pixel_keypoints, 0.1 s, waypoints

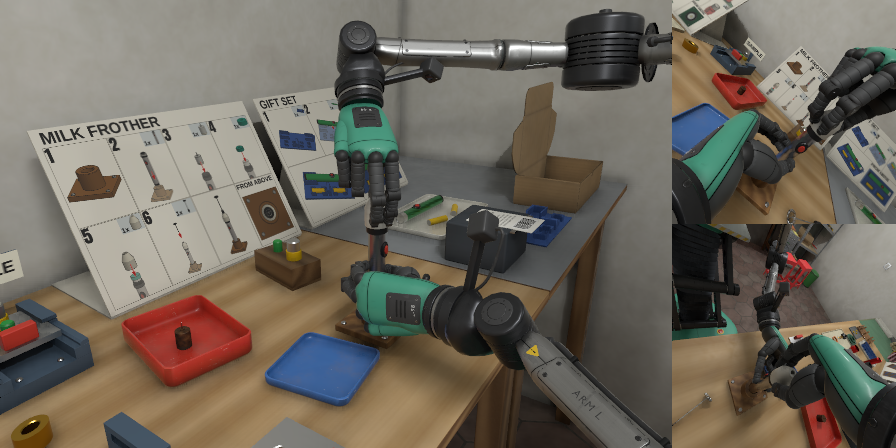R 55 -16 666, 2 94 34, 9 33 -94, 22, tips 15 28 124, 24 64 125, 6 67 125, -10 42 56, -22 42 51. L 54 62 687, -6 -17 98, 100 -4 5, 16, tips 14 -30 124, 21 -61 126, 5 -61 125, -10 -43 56, -22 -41 51. Base. Camera 383, -2 -94 -34

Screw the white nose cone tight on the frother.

R542339501542473491541484511t503536484i497484494m499482492r500500500l500500500 L553609502547568501531569502t504464484i499522490m500516493r501501501l501501501 B500500500
